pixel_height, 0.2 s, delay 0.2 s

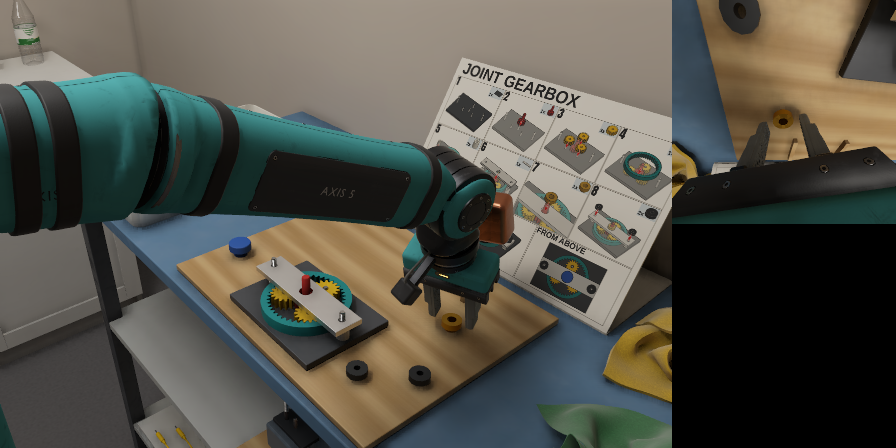R 155 551 688, 15 95 26, -85 0 52, 42. Camera 591, 0 51 86, 100 1 0

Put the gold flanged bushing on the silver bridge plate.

R452315034
